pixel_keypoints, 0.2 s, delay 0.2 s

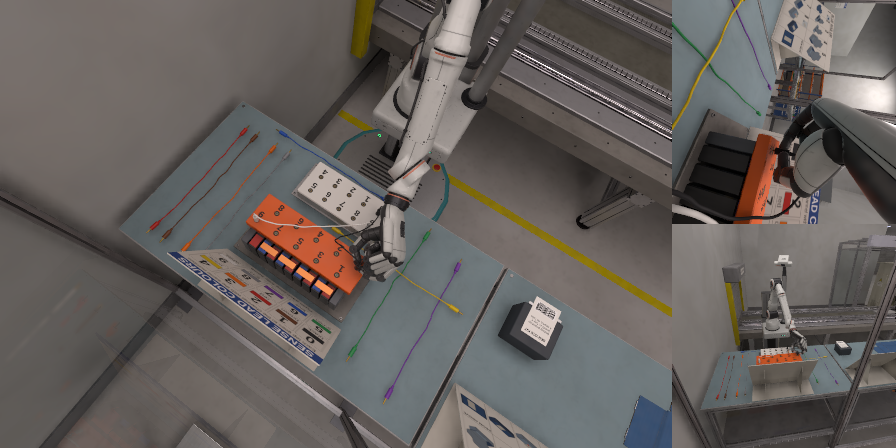R 53 117 992, -77 55 32, 44 83 -35, 0, tips 23 52 154, 27 77 157, 9 64 89, -15 61 80, -32 60 72. Base. Camera 1113, 5 -35 -94

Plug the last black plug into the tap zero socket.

R555530515516560516520569516t505517491i502483490m500500500r500500500l501500500 B500500500
